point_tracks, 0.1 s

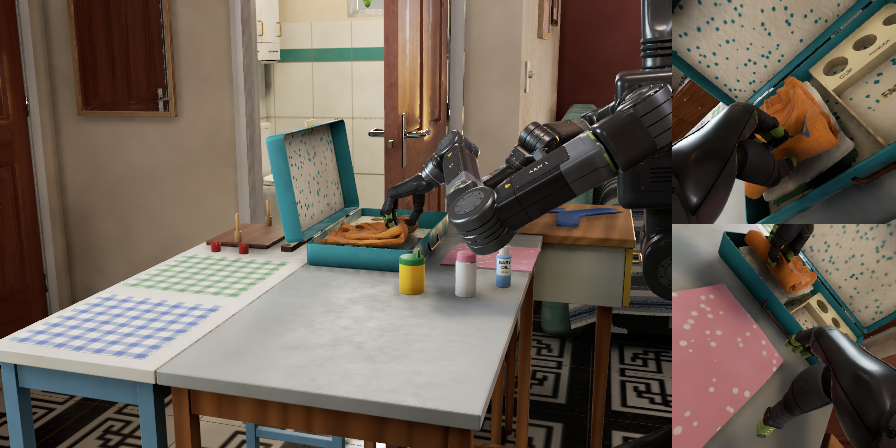R 372 -8 1820, -3 98 22, -100 -3 -1, 96, tips 15 -12 123, 21 106 124, 4 106 125, -12 106 122, -28 105 102. L 151 7 1716, -11 96 26, 92 20 -35, 8, tips 16 -37 123, 21 -60 125, 4 -61 125, -13 -56 122, -27 -57 110. Base. Camera 460, -2 -98 -22
0: (492.4, 170.4, 1.794)
1: (512.7, 220.2, 1.821)
2: (464.9, 218.9, 1.819)
3: (0.015, -0.012, 0.123)
4: (0.021, 0.106, 0.124)
5: (0.004, 0.106, 0.125)
6: (-0.012, 0.106, 0.122)
7: (-0.028, 0.105, 0.102)
10: (407.9, 174.7, 1.684)
11: (406.9, 227.3, 1.711)
12: (395.2, 224.9, 1.721)
13: (0.016, -0.037, 0.123)
14: (0.021, -0.060, 0.125)
15: (0.004, -0.061, 0.125)
16: (-0.013, -0.056, 0.122)
17: (-0.027, -0.057, 0.110)
base: (0.000, 0.000, 0.000)

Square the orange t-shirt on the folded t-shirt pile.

0: (492.5, 170.5, 1.794)
1: (512.7, 220.2, 1.821)
2: (464.9, 219.0, 1.819)
3: (0.015, -0.012, 0.124)
10: (409.2, 171.5, 1.682)
11: (406.2, 223.8, 1.711)
12: (397.9, 222.0, 1.718)
13: (0.016, -0.044, 0.121)
14: (0.021, -0.054, 0.124)
15: (0.004, -0.059, 0.124)
